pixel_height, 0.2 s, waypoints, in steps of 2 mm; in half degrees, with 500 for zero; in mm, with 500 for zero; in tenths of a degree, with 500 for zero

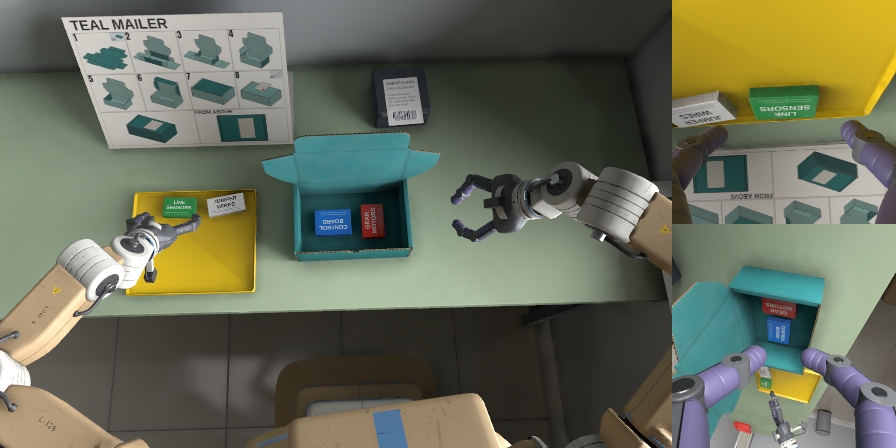R 213 885 297, -48 86 17, 4 21 -98, 25, tips 0 -21 146, 0 21 147. L -347 1041 337, 2 81 59, -100 0 3, 86, tips 0 52 146, 0 -51 146. Base. Camera 1930, 0 96 30, 100 0 0

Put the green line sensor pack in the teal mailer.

R458210522500500500501t500500500i500500500 L174212430500499501498t500499500i500501500 B500500500
